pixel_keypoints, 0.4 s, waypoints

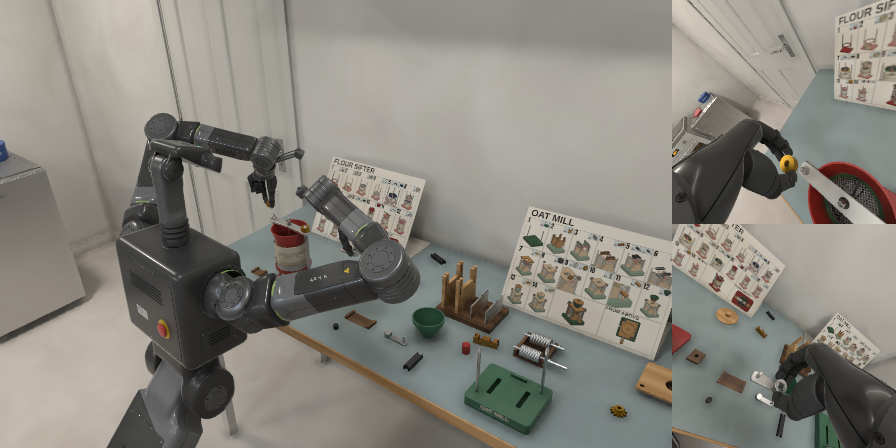R 49 65 1420, 6 89 45, 73 -35 59, 15, tips 15 32 124, 24 63 125, 6 62 124, -10 43 56, -22 42 51. L -205 -71 1706, 6 89 46, 34 41 -84, 20, tips 15 -27 124, 23 -62 126, 6 -62 125, -10 -43 56, -22 -42 51. Base. Camera 991, -6 -89 -46

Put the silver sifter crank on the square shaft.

R515474500515538503520533497t500511497i499494498m500494498r500500500l500500500 L430413500436468505432465496t502488497i499509497m500504499r500500500l500500500 B500500500
